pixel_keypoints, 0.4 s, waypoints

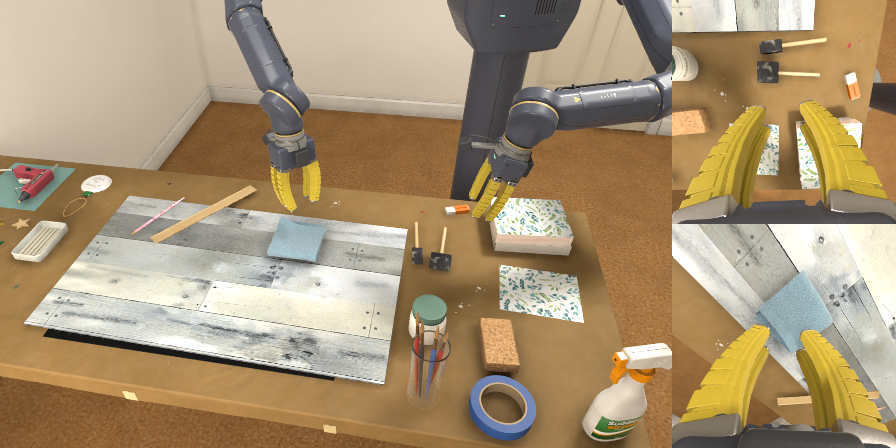R -84 -53 1216, 10 83 55, -84 37 -41, 38. L 317 -38 1147, -25 72 65, 10 -65 75, 42. Camera 1607, -1 -76 -65

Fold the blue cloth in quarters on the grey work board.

R465408509482478491461482509 L667408500641461498644484502
